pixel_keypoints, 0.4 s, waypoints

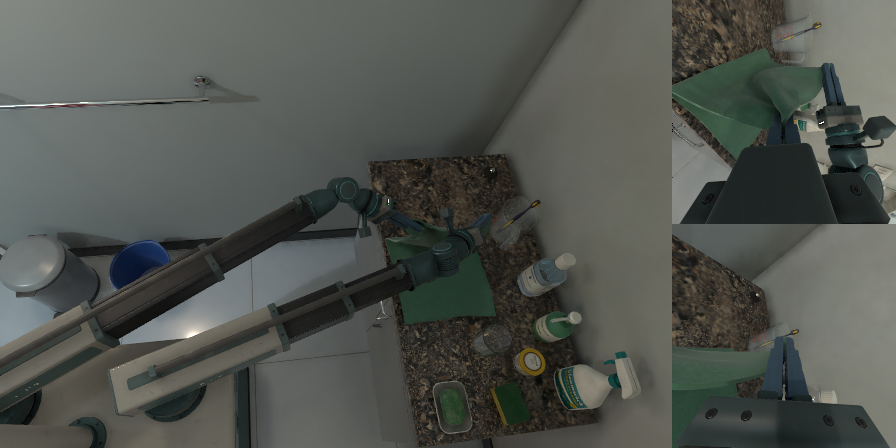R 401 -16 1141, 63 -41 66, 67 -14 -73, 3. L 213 12 1140, 83 40 39, 54 -36 -76, 3. Camera 2075, 7 -44 -90

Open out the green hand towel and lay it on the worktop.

R618472542630448542635448549 L535450523570462539567465533
